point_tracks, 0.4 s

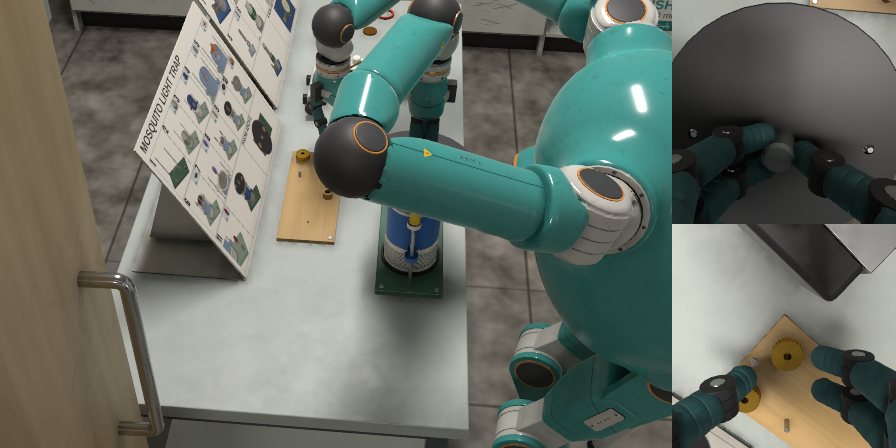R -6 -160 1717, -1 72 70, 64 54 -55, 34, tips 0 -26 145, 12 25 147, -12 25 146. L 128 -106 1425, -3 74 67, 6 -67 74, 8, tips 0 12 145, 12 -14 146, -12 -12 146. Base. Camera 1140, 1 -72 -69
0: (332.0, 81.5, 1.634)
1: (322.3, 128.4, 1.732)
2: (341.1, 142.7, 1.702)
3: (0.000, -0.026, 0.145)
4: (0.012, 0.025, 0.147)
5: (-0.012, 0.025, 0.146)
10: (426.1, 86.8, 1.344)
11: (419.0, 147.5, 1.435)
12: (419.1, 158.8, 1.414)
13: (0.000, 0.012, 0.145)
14: (0.012, -0.014, 0.146)
15: (-0.012, -0.012, 0.146)
base: (0.000, 0.000, 0.000)

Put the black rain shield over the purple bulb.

0: (332.1, 81.5, 1.634)
1: (322.3, 128.3, 1.732)
2: (341.2, 142.7, 1.702)
10: (426.0, 94.5, 1.352)
11: (418.9, 156.1, 1.440)
12: (419.0, 164.1, 1.425)
13: (0.000, -0.008, 0.134)
14: (0.012, 0.005, 0.137)
15: (-0.012, 0.003, 0.139)
